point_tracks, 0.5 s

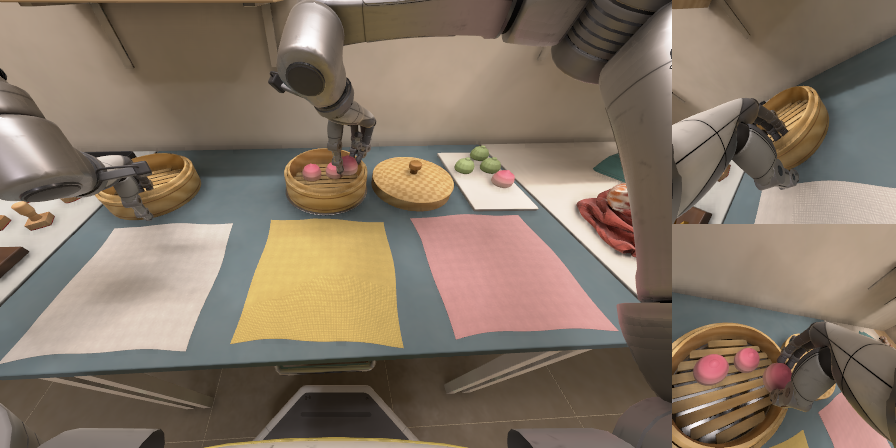R 26 -140 499, 1 70 72, 65 -55 53, 40, tips 14 21 134, 26 78 135, 7 78 135, -11 47 60. L -405 -48 479, -11 54 83, 47 77 -44, 55, tips 13 -15 134, 25 -86 135, 7 -87 135, -11 -87 131. Base. Head 0 46. Camera 1154, 0 -69 -72
0: (349.0, 101.9, 0.413)
1: (338.3, 165.9, 0.483)
2: (355.0, 155.1, 0.515)
3: (0.014, 0.021, 0.134)
4: (0.026, 0.078, 0.135)
5: (0.007, 0.078, 0.135)
6: (-0.011, 0.047, 0.060)
10: (103.2, 156.6, 0.379)
11: (147.5, 213.8, 0.463)
12: (144.0, 188.6, 0.495)
13: (0.013, -0.015, 0.134)
14: (0.025, -0.086, 0.135)
15: (0.007, -0.087, 0.135)
16: (-0.011, -0.087, 0.131)
base: (0.000, 0.000, 0.000)
head: (0.000, 0.800)

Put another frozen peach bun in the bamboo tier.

0: (339.2, 125.4, 0.444)
1: (332.3, 180.9, 0.518)
2: (344.6, 172.5, 0.542)
3: (0.014, 0.033, 0.132)
4: (0.025, 0.072, 0.134)
5: (0.007, 0.072, 0.134)
10: (103.4, 156.5, 0.379)
11: (147.7, 213.8, 0.463)
12: (144.1, 188.5, 0.495)
